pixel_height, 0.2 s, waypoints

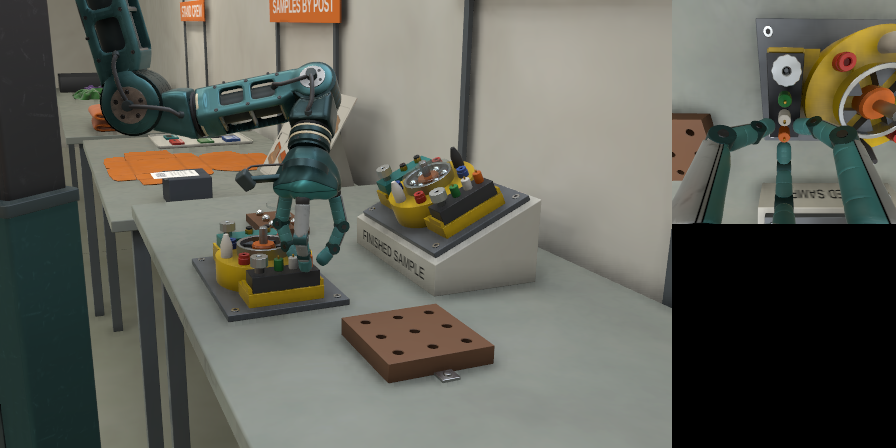R -40 331 1016, -1 100 0, 15 0 99, 26, tips 0 -21 153, 19 11 152, -18 10 152. Base. Camera 400, 0 27 96, 100 0 0

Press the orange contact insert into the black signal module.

R307254072t500500500i500500500m500500500 B500500500
